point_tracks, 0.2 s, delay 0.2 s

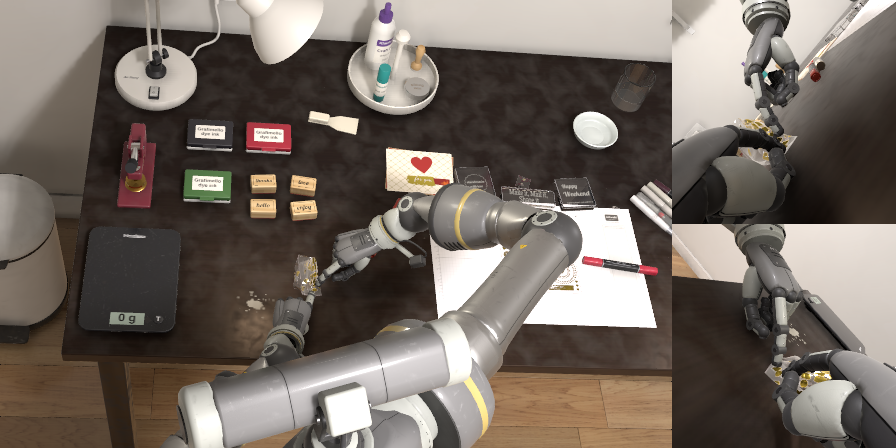R 12 98 1872, -27 57 77, -92 8 -38, 0, tips 28 66 79, 24 91 102, 5 34 54, -8 31 50, -19 31 46. L -73 177 1832, -10 16 98, -29 94 -18, 0, tips 27 -66 80, 24 -93 102, 5 -33 54, -8 -32 50, -18 -32 46. Camera 2360, 12 -56 -82
0: (359.6, 239.0, 1.779)
1: (346.3, 273.8, 1.876)
2: (336.6, 274.9, 1.868)
3: (0.028, 0.066, 0.079)
4: (0.024, 0.091, 0.102)
5: (0.005, 0.034, 0.054)
6: (-0.008, 0.031, 0.050)
7: (-0.019, 0.031, 0.046)
10: (300.4, 313.9, 1.714)
11: (294.4, 323.3, 1.830)
12: (297.6, 313.0, 1.834)
13: (0.027, -0.066, 0.080)
14: (0.024, -0.093, 0.102)
15: (0.005, -0.033, 0.054)
16: (-0.008, -0.032, 0.050)
17: (-0.018, -0.032, 0.046)

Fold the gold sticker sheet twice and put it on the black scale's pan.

0: (358.5, 241.7, 1.787)
1: (345.5, 276.2, 1.884)
2: (335.9, 277.3, 1.877)
3: (0.027, 0.066, 0.080)
4: (0.024, 0.092, 0.102)
6: (-0.008, 0.031, 0.049)
7: (-0.018, 0.031, 0.046)
10: (300.4, 313.9, 1.715)
11: (294.3, 323.5, 1.831)
12: (297.5, 313.3, 1.835)
13: (0.027, -0.066, 0.079)
14: (0.024, -0.090, 0.103)
15: (0.004, -0.033, 0.054)
16: (-0.008, -0.032, 0.049)
17: (-0.019, -0.031, 0.046)
